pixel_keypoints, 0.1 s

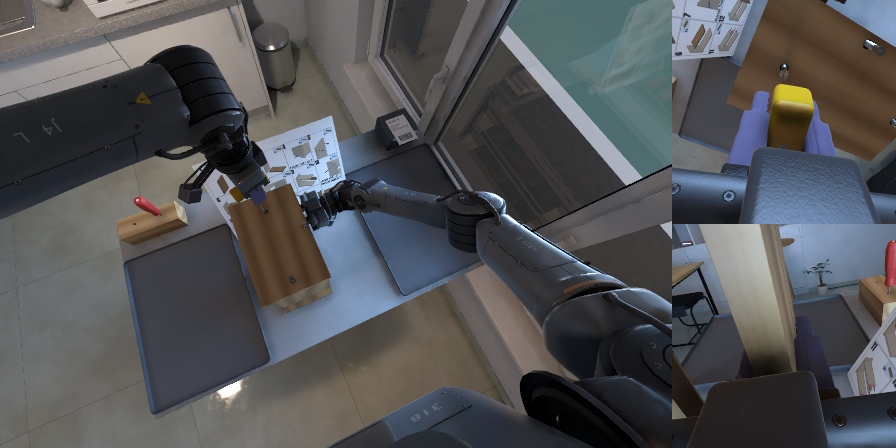R -149 0 785, -91 38 -14, -41 -86 30, 20. L -165 -65 580, 0 34 94, 65 72 -26, 26. Base. Camera 962, 0 -33 -94

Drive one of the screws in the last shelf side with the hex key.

R485474499446504504443494496 L399406512420459516417447506
